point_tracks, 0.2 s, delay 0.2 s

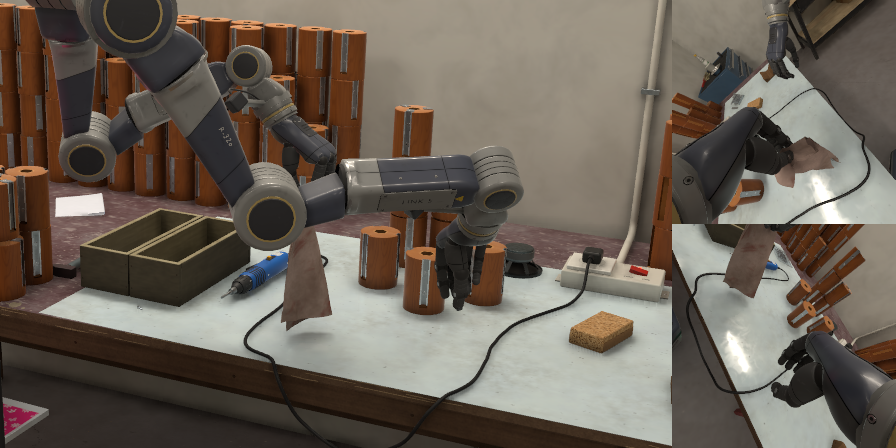R 172 104 1568, 1 95 31, -19 -31 93, 29, tips 15 25 124, 21 69 125, 4 69 126, -13 69 122, -27 71 110. L -48 -33 1720, -4 95 30, -93 -15 34, 0, tips 14 -38 124, 22 -50 126, 4 -51 125, -13 -47 122, -28 -49 109. Camera 718, 4 -95 -30
0: (454.6, 216.1, 1.530)
1: (457.3, 300.3, 1.545)
2: (447.5, 288.1, 1.590)
3: (0.015, 0.025, 0.124)
4: (0.021, 0.069, 0.125)
5: (0.004, 0.069, 0.126)
6: (-0.013, 0.069, 0.122)
7: (-0.027, 0.071, 0.110)
10: (308.0, 129.0, 1.684)
11: (299.7, 201.3, 1.723)
12: (311.1, 203.1, 1.717)
13: (0.014, -0.038, 0.124)
14: (0.022, -0.050, 0.126)
15: (0.004, -0.051, 0.125)
16: (-0.013, -0.047, 0.122)
17: (-0.028, -0.049, 0.109)

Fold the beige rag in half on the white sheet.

0: (454.7, 216.2, 1.530)
1: (457.4, 300.5, 1.545)
2: (447.6, 288.1, 1.590)
10: (313.0, 132.1, 1.680)
11: (304.3, 204.9, 1.717)
12: (316.7, 205.7, 1.715)
13: (0.016, -0.046, 0.122)
14: (0.021, -0.045, 0.124)
15: (0.004, -0.050, 0.124)
16: (-0.013, -0.048, 0.121)
17: (-0.027, -0.049, 0.109)
